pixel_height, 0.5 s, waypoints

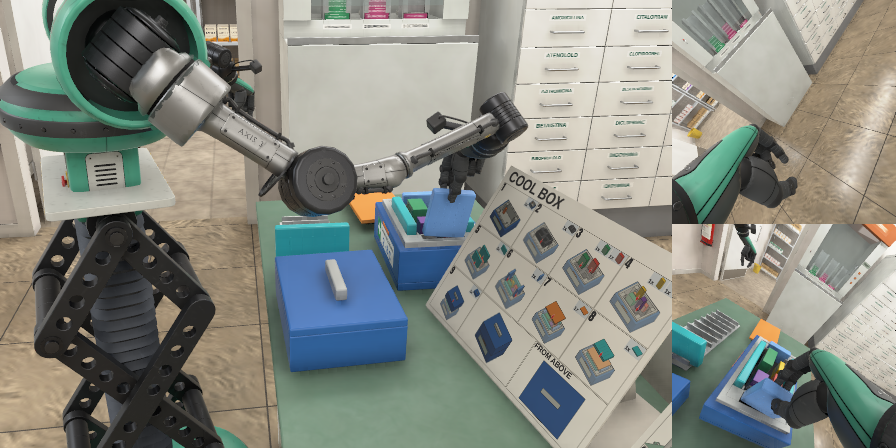R 220 431 1105, -12 98 13, -8 -15 99, 14, tips 16 32 124, 25 60 126, 7 61 125, -10 42 56, -22 42 51. L -245 458 1677, 0 100 0, -34 0 -94, 11, tips 16 -28 124, 15 -66 126, 6 -43 74, -10 -40 66, -21 -40 60. Base. Camera 630, 0 41 91, 100 -1 0

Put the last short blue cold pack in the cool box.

R441202170487501485487t505530487i496483493m499486494r500499500l500500500 L244121172500500500499t500500500i500500500m500500500r500500500l500500500 B500500500
